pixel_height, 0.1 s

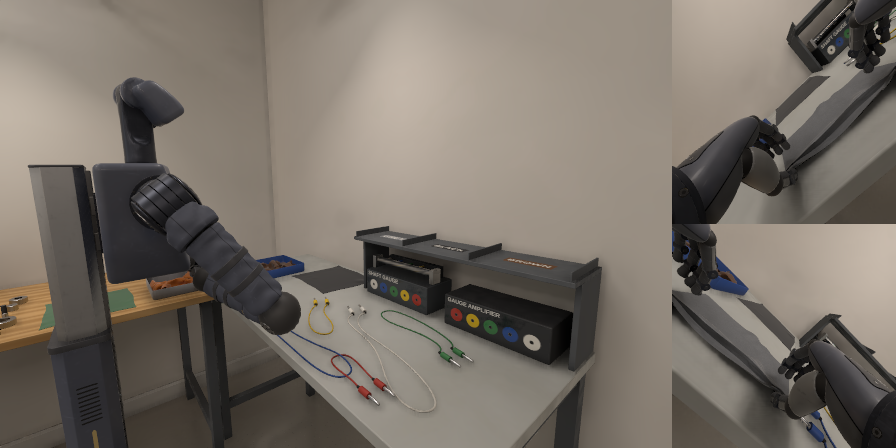R -253 407 1000, 38 88 28, 59 -46 66, 29, tips 15 25 124, 21 69 125, 4 69 125, -12 70 122, -27 71 110. L -380 406 1164, 38 88 28, -80 46 -38, 30, tips 15 -24 124, 21 -69 125, 4 -69 125, -12 -68 121, -28 -70 109. Base. Camera 432, 0 15 99, 100 2 0

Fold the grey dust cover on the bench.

R262300025500500500502t500498500i500500500m500501500r500500500l500501500 L239284026500500500501t500500500i500500500m500500500r500498500l500498500 B500500500
